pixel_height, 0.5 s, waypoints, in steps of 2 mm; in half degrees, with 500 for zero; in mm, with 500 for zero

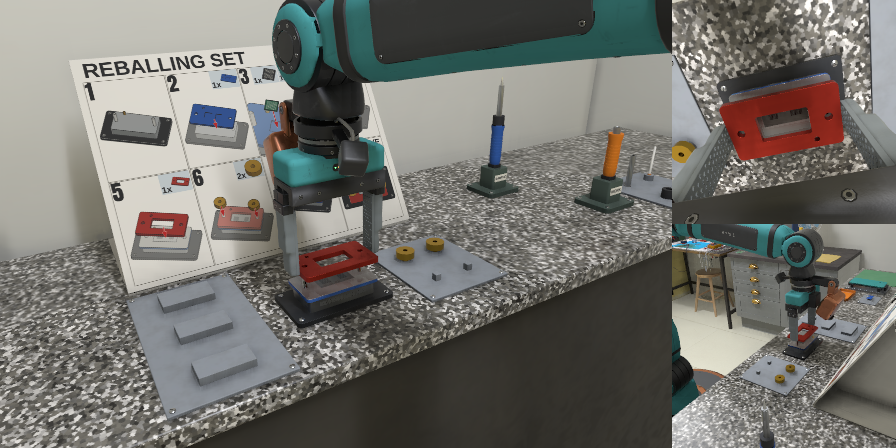R -12 261 524, 0 100 0, -87 0 -49, 92. Camera 1228, -1 40 92, 100 3 0

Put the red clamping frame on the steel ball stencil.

R332256480500500500490
